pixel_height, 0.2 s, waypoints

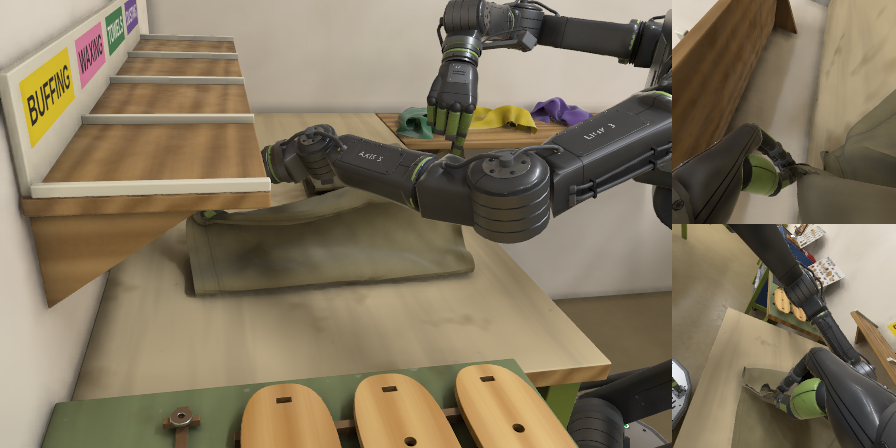R 216 292 899, 0 100 0, -23 0 -97, 0, tips 14 37 125, 17 52 126, 6 45 63, -10 43 56, -22 42 51. L -194 388 831, -63 75 -22, 68 38 -63, 0, tips 15 -36 126, 24 -50 126, 7 -50 127, -10 -43 56, -22 -42 51. Base. Camera 477, 2 44 90, 100 -5 0

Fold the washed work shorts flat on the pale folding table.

R452147184497500501500t502514496i502487496m500500500r500500500l501499501 L203205089t501484495i498507497m498509495r500500500l501501500 B500500500
